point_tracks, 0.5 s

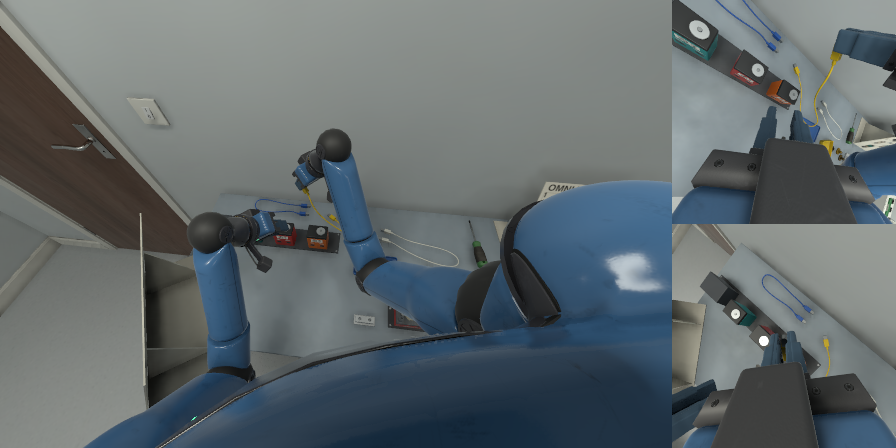R -100 -121 712, -43 20 88, 71 -53 46, 11. L -154 11 646, 33 -2 95, 87 -39 -31, 23. Base. Head -22 56. Camera 1580, 0 -55 -83
0: (315.8, 165.9, 0.606)
1: (297.4, 184.8, 0.705)
2: (305.4, 180.0, 0.719)
10: (248.1, 229.1, 0.533)
11: (284.3, 224.0, 0.640)
12: (271.6, 230.2, 0.653)
base: (0.000, 0.000, 0.000)
head: (-0.376, 0.985)

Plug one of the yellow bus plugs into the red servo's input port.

0: (331.8, 174.8, 0.610)
1: (296.9, 189.9, 0.672)
2: (302.0, 191.1, 0.688)
10: (253.4, 209.6, 0.534)
11: (294.0, 202.9, 0.628)
12: (282.2, 208.0, 0.649)
